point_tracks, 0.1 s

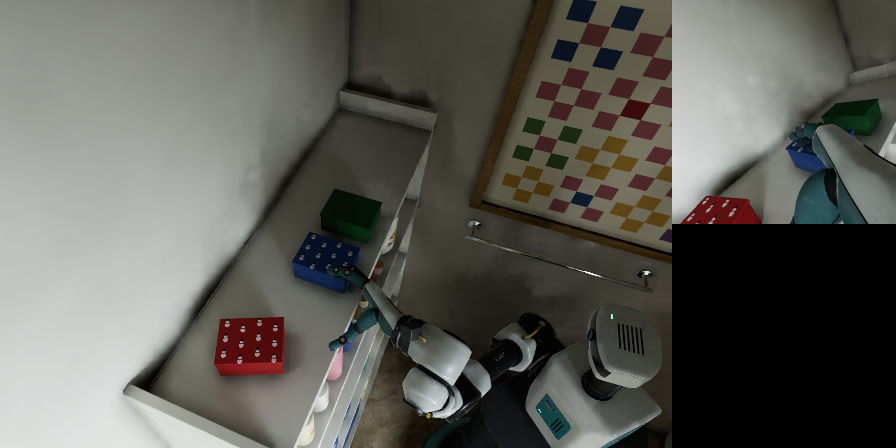R -10 156 864, -92 20 34, -2 -88 47, 96, tips 15 -24 116, 21 117 117, 4 119 118, -13 119 114, -28 115 94. Camera 2274, 1 -66 -75
0: (391.6, 297.2, 0.823)
1: (330.3, 337.4, 0.837)
2: (329.5, 277.2, 0.891)
3: (0.015, -0.024, 0.116)
4: (0.021, 0.117, 0.117)
5: (0.004, 0.119, 0.118)
6: (-0.013, 0.119, 0.114)
7: (-0.028, 0.115, 0.094)

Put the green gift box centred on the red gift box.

0: (410.8, 278.9, 0.833)
1: (348.8, 316.6, 0.851)
2: (349.8, 258.9, 0.906)
6: (-0.012, 0.119, 0.114)
7: (-0.028, 0.116, 0.093)
